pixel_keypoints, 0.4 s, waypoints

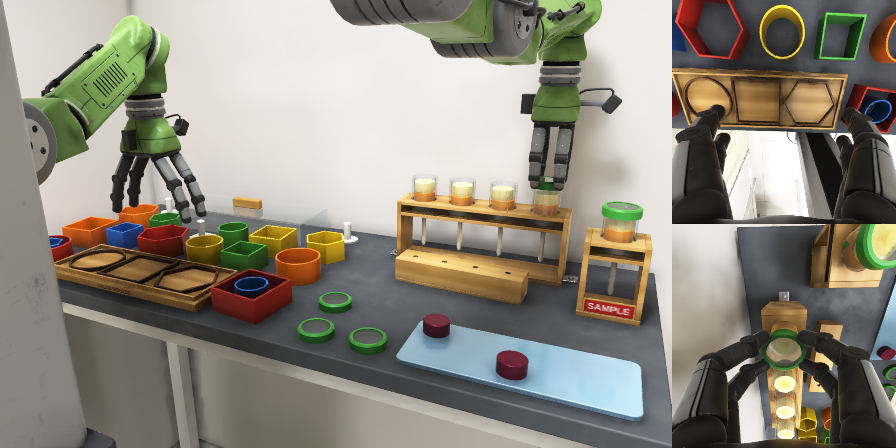R 349 -75 890, 2 95 31, -44 29 -85, 29, tips 19 -22 146, 18 23 145, -18 24 146, -18 -25 146. L -296 -28 903, 2 95 31, 90 12 -43, 126, tips 18 74 147, 18 -74 147, -18 -74 147, -18 74 147. Base. Camera 387, -2 -95 -31

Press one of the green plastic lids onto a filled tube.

R717326502711434495709440510t499522490i501468486m501467485r501535484 L313366500 B500500500
